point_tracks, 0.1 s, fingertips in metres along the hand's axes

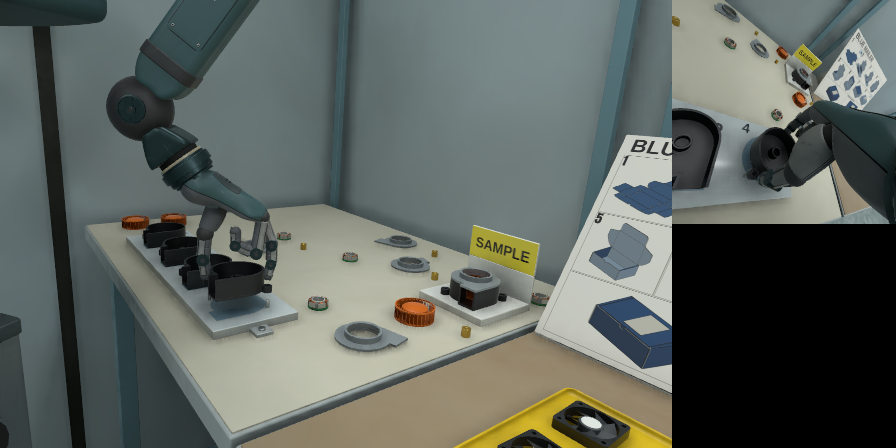R -132 63 647, -4 98 22, 99 2 12, 45, tips 16 5 125, 15 86 125, 6 45 63. Base. Camera 286, 5 -97 -24
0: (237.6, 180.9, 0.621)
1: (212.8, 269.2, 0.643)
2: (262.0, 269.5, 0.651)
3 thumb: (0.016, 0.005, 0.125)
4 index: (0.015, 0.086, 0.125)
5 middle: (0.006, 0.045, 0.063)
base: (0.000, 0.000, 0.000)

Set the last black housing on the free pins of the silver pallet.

0: (238.7, 186.9, 0.624)
1: (219.7, 274.5, 0.647)
2: (257.5, 274.6, 0.653)
3 thumb: (0.016, 0.028, 0.123)
4 index: (0.016, 0.064, 0.123)
5 middle: (0.006, 0.044, 0.064)
